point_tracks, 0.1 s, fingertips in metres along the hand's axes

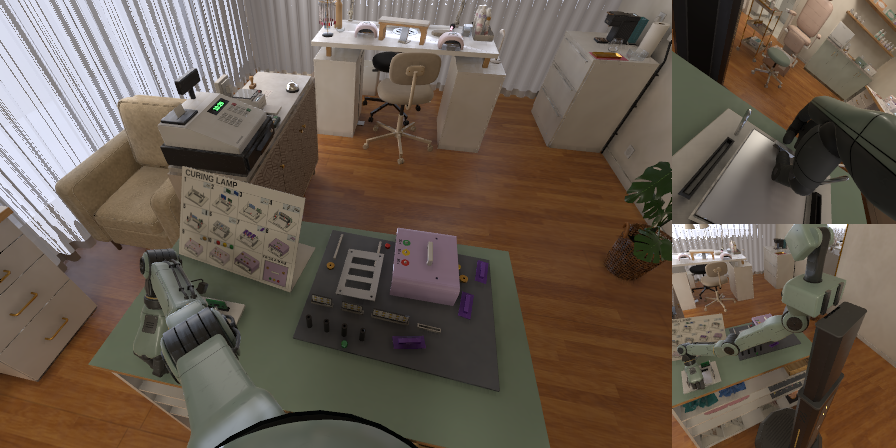R -418 347 849, 2 71 70, -19 69 -70, 6, tips 22 39 129, 24 75 131, 8 52 88, -14 49 79. Base. Camera 867, 0 -70 -72
0: (155.8, 334.1, 0.765)
1: (177.2, 351.1, 0.858)
2: (171.9, 360.8, 0.840)
3 thumb: (0.022, 0.039, 0.129)
4 index: (0.024, 0.075, 0.131)
5 middle: (0.008, 0.052, 0.088)
6 ring: (-0.014, 0.049, 0.079)
base: (0.000, 0.000, 0.000)

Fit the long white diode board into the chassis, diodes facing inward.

0: (155.4, 333.1, 0.761)
1: (176.9, 350.3, 0.854)
2: (171.6, 360.1, 0.836)
4 index: (0.023, 0.075, 0.130)
5 middle: (0.008, 0.052, 0.090)
6 ring: (-0.014, 0.048, 0.079)
